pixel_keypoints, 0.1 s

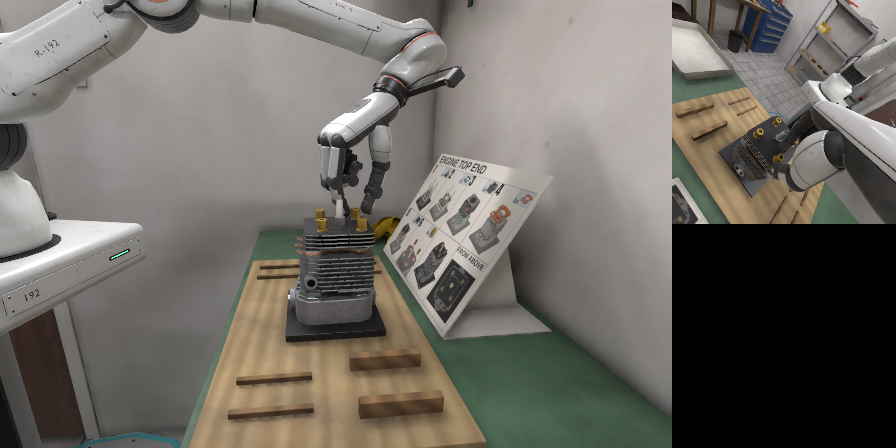R 35 -34 616, 1 96 27, -89 13 -43, 8, tips 22 45 176, 22 88 178, 9 60 104, -14 57 92, -31 56 83. Base. Camera 1144, -1 -96 -28

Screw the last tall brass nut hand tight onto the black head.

R519366500524470497513471501t500502500i500497500m499502502r500500501l501500501
